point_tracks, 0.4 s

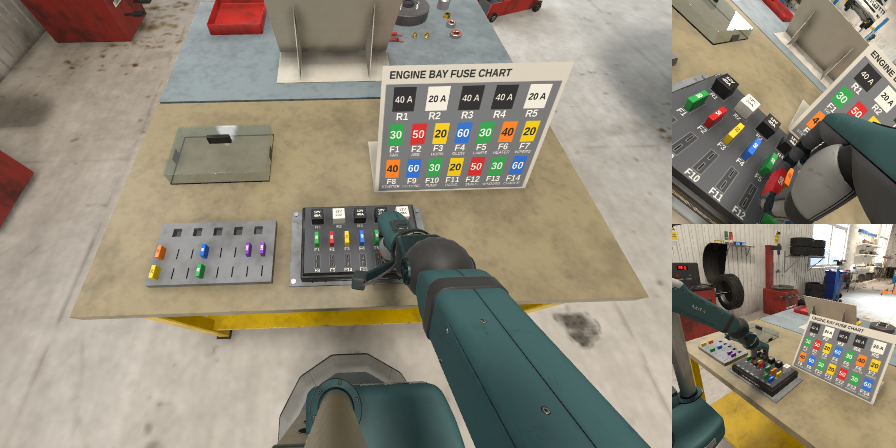R 97 49 540, 0 47 88, -3 -88 47, 13, tips 15 27 124, 15 66 125, 6 45 62. Base. Head 88 62. Camera 613, 0 -47 -88
0: (394.4, 218.9, 0.434)
1: (383.6, 255.0, 0.533)
2: (381.7, 239.8, 0.548)
3: (0.015, 0.027, 0.124)
4: (0.015, 0.066, 0.125)
5: (0.006, 0.045, 0.062)
base: (0.000, 0.000, 0.000)
head: (1.536, 1.082)

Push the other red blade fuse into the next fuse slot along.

0: (390.7, 226.6, 0.455)
1: (380.6, 257.0, 0.557)
2: (379.5, 248.1, 0.566)
3: (0.018, 0.044, 0.119)
4: (0.017, 0.051, 0.121)
